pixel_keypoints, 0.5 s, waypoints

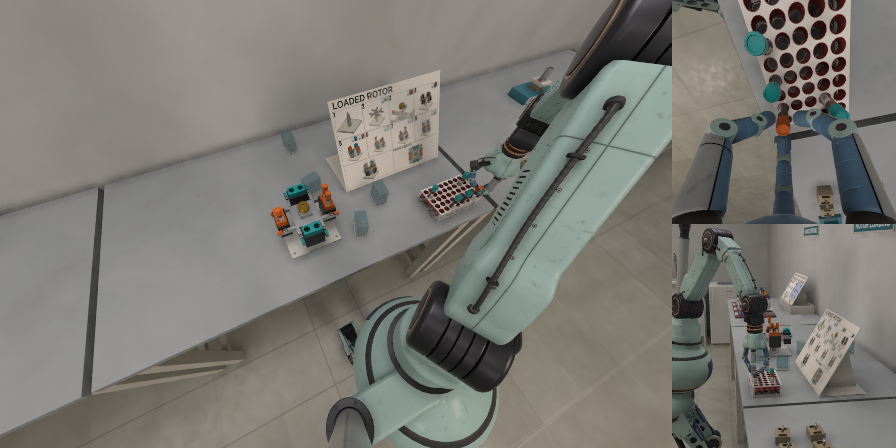R 463 -117 717, 0 50 87, 33 -82 47, 24, tips 0 -20 146, 18 10 147, -18 10 147. Base. Camera 665, 0 -50 -87

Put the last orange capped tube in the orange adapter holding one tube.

R667402501642448509643441493t500508500i492496500m508496500 B501500500
